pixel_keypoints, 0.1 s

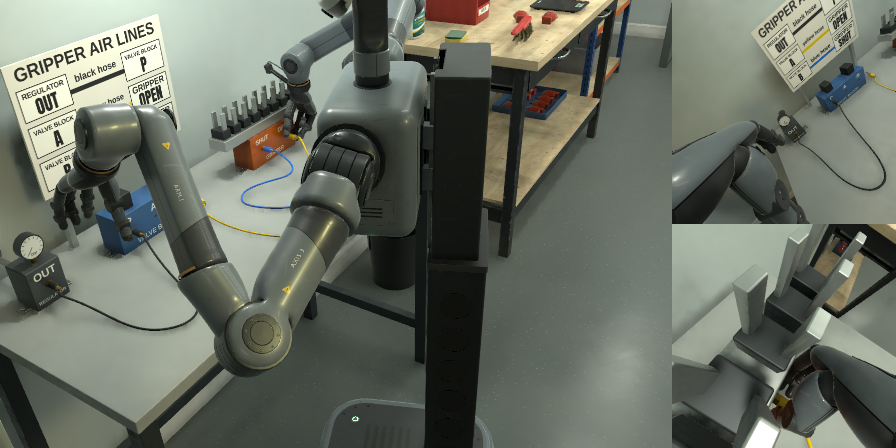R -129 -263 1903, -32 93 15, 51 4 86, 23, tips 17 26 124, 25 66 125, 6 65 124, -13 40 67. L -382 0 1076, 6 85 53, 81 27 -52, 96, tips 17 13 122, 29 -106 123, 6 -107 125, -18 -107 121. Base. Camera 1687, -6 -85 -53

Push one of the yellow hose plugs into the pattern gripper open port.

R468304500452362502458364498t500501500i500501500m500499500r500500500 L249400499290513499246485499 B500500500
